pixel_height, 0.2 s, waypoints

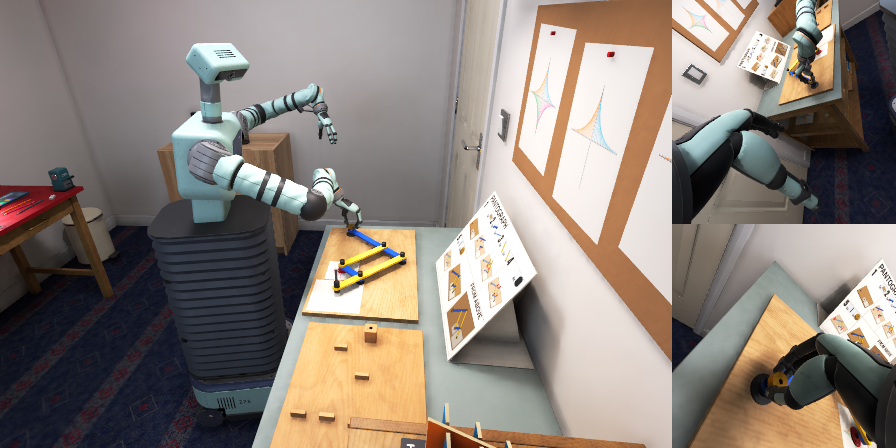R 28 682 1285, 0 100 0, 92 0 -40, 16, tips 12 23 104, 18 51 104, 3 53 105. L -63 462 1674, 0 100 0, -57 0 82, 81, tips 13 10 103, 18 -89 104, 3 -90 105. Base. Camera 734, -2 46 89, 100 5 0

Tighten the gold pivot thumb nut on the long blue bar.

R351224052499504500485t500518495i499494498m500494498 L326138273500500500500
